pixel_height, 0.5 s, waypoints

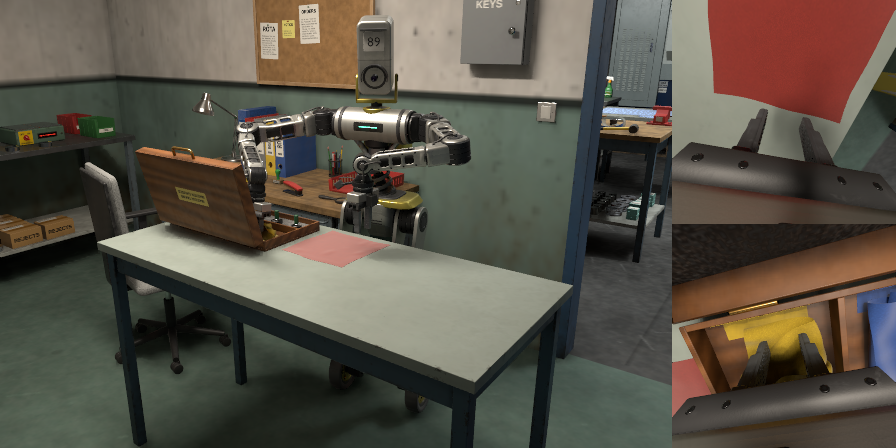R -295 657 1944, -9 99 -11, -78 0 62, 40. L 79 586 1807, 0 100 0, 62 0 78, 44. Base. Camera 680, 0 30 95, 100 1 0

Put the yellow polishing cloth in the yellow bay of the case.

R255226052500500500501 L362226094500500500510 B500500500
